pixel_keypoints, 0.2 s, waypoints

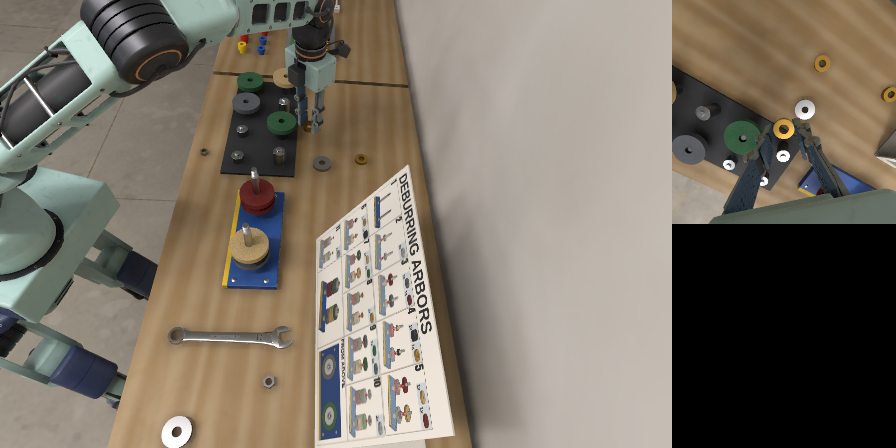R -65 -250 937, -7 55 83, 73 60 -33, 33. Base. Camera 758, 9 -55 -83

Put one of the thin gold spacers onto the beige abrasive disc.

R467287445460346449473361453
